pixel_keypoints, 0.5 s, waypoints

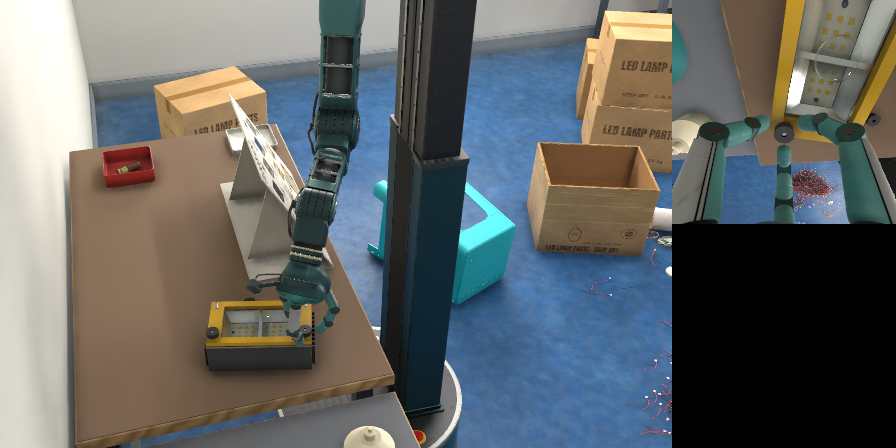R -59 198 1474, 0 81 59, 32 -55 77, 39, tips 0 -28 152, 24 14 152, -24 14 152. Base. Camera 1117, 0 -81 -58

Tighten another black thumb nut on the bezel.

R467582501464668503474641500t500505500i497498500m504498500 B500500500
